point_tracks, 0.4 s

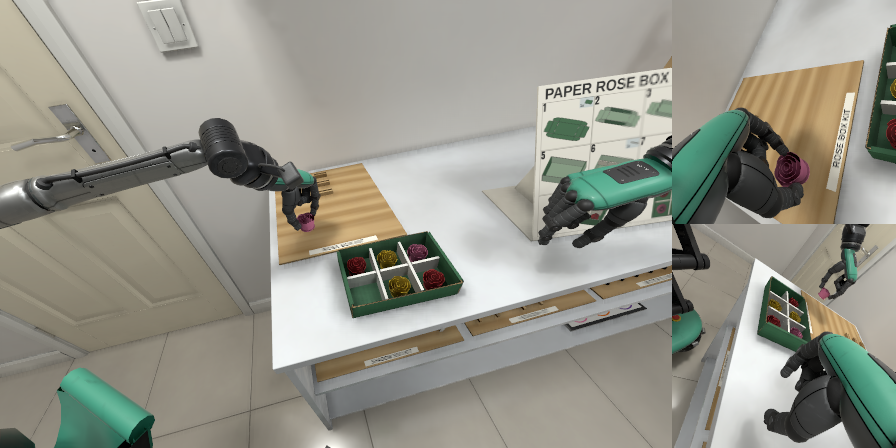R 370 26 392, -4 73 68, -100 -8 3, 25, tips 14 19 125, 15 75 125, 7 43 74, -10 40 66, -22 40 59. L -64 -15 510, 9 74 67, -56 59 -58, 22, tips 15 -21 124, 15 -71 125, 7 -45 63, -10 -42 56, -22 -42 51. Base. Head 23 29. Camera 1195, -10 -73 -67
0: (626.7, 174.8, 0.310)
1: (577.0, 240.1, 0.391)
2: (548.6, 237.7, 0.393)
3: (0.014, 0.019, 0.125)
4: (0.015, 0.075, 0.125)
5: (0.007, 0.043, 0.074)
6: (-0.010, 0.040, 0.066)
7: (-0.022, 0.040, 0.059)
10: (293.0, 164.9, 0.430)
11: (298.1, 221.9, 0.498)
12: (310.7, 210.6, 0.522)
13: (0.015, -0.021, 0.124)
14: (0.015, -0.071, 0.125)
15: (0.007, -0.045, 0.063)
16: (-0.010, -0.042, 0.056)
17: (-0.022, -0.042, 0.051)
base: (0.000, 0.000, 0.000)
head: (0.403, 0.510)

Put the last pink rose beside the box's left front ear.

0: (626.6, 174.8, 0.310)
1: (577.0, 240.1, 0.391)
2: (548.5, 237.7, 0.393)
3: (0.015, 0.019, 0.125)
5: (0.006, 0.043, 0.074)
6: (-0.010, 0.041, 0.066)
10: (314.4, 186.4, 0.362)
11: (318.4, 247.5, 0.432)
12: (327.1, 238.4, 0.448)
13: (0.015, -0.033, 0.122)
14: (0.016, -0.059, 0.122)
16: (-0.010, -0.042, 0.057)
